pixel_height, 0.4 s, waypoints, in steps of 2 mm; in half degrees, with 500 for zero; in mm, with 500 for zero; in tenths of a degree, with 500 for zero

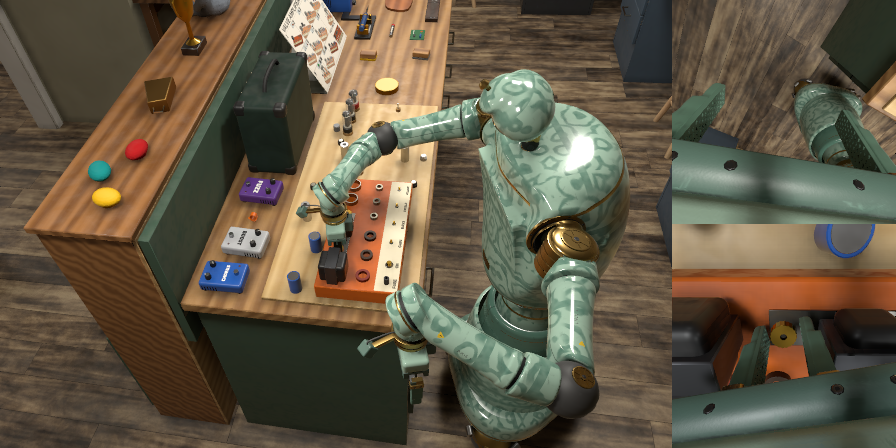R -92 1193 1025, 1 100 0, -5 0 100, 31. L 60 1036 564, 0 100 0, -10 0 100, 110. Base. Camera 2079, -6 73 68, 100 8 0

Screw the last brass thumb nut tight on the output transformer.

R338246443500388500500 L409369521 B500500500
